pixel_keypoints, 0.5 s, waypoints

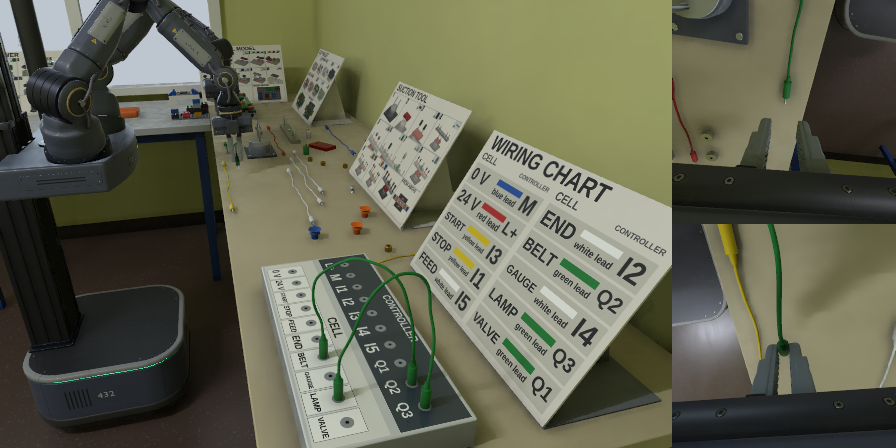R -294 -198 1446, 6 93 36, 98 -13 17, 11. L -394 -384 1709, -8 77 63, -95 13 -28, 26. Base. Camera 1267, 0 -91 -42

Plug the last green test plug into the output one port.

R394338481397393506403392504 L387306493381347505394346505 B500500500
